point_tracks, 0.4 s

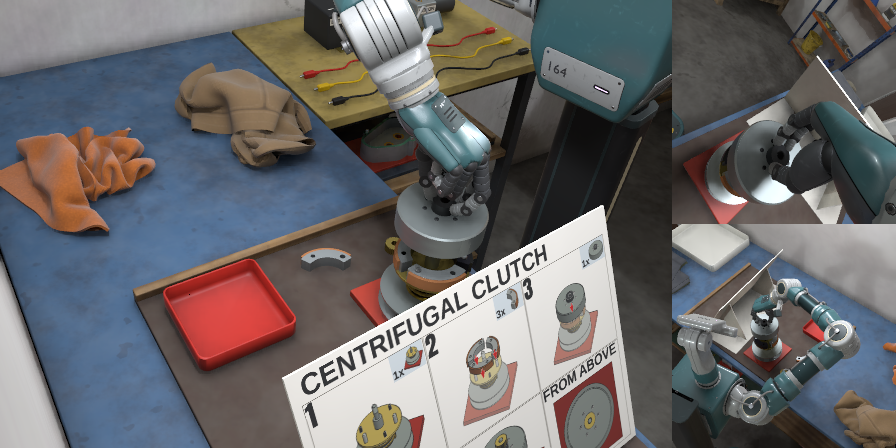R 135 -34 839, -6 75 66, 86 38 -35, 21, tips 15 28 124, 24 62 125, 6 65 125, -10 42 56, -22 42 51. Base. Camera 743, 6 -75 -66
0: (462.9, 111.5, 0.760)
1: (430.1, 189.6, 0.846)
2: (460.5, 201.7, 0.832)
3: (0.015, 0.028, 0.124)
4: (0.024, 0.062, 0.125)
5: (0.006, 0.065, 0.125)
6: (-0.010, 0.042, 0.056)
7: (-0.022, 0.042, 0.051)
base: (0.000, 0.000, 0.000)

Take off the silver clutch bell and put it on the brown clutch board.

0: (429.3, 129.0, 0.732)
1: (405.9, 208.8, 0.817)
2: (422.0, 219.9, 0.804)
3: (0.017, 0.055, 0.114)
4: (0.022, 0.049, 0.120)
5: (0.006, 0.051, 0.119)
6: (-0.011, 0.042, 0.056)
7: (-0.022, 0.042, 0.050)
